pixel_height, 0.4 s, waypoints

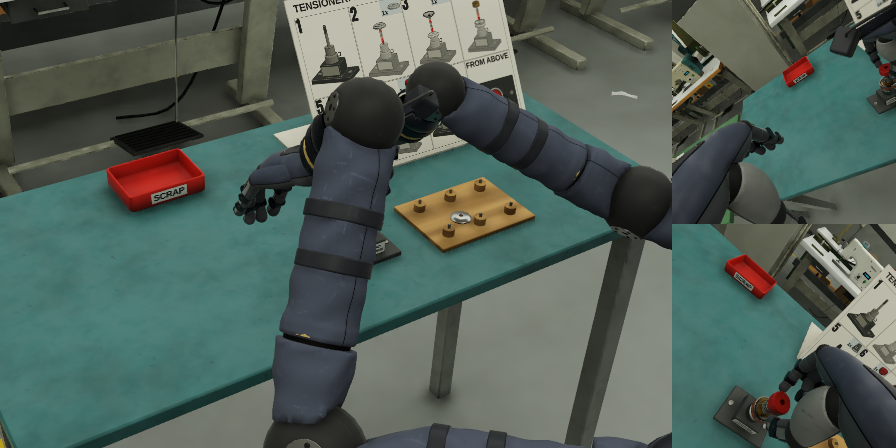R 64 738 1128, 0 100 0, -57 1 82, 17, tips 15 24 125, 15 69 126, 7 43 74, -10 40 66, -22 39 59. L -22 624 865, 0 100 0, 67 0 -74, 96, tips 15 12 123, 21 -106 124, 4 -106 125, -13 -107 122, -28 -104 102. Base. Camera 852, 1 58 82, 100 -3 0

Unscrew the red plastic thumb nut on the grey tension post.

R367189113500500500494t500505500i499495500m500500500r500500500l501500500 L301231228
